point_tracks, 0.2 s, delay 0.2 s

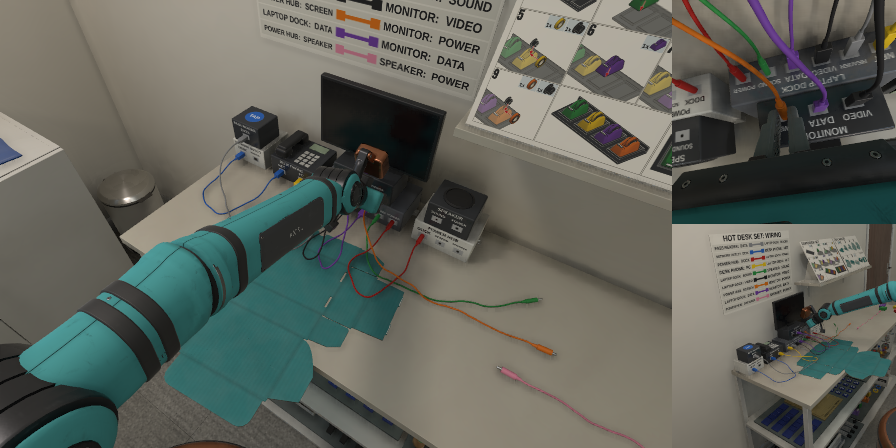R 86 -67 922, 40 -2 92, -84 -41 36, 11. Camera 1555, 3 -68 -73
0: (353.0, 192.6, 0.812)
1: (376.1, 197.8, 0.917)
2: (365.1, 193.0, 0.928)

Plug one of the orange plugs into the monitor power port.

0: (353.4, 193.1, 0.813)
1: (374.6, 197.1, 0.920)
2: (367.4, 193.9, 0.927)
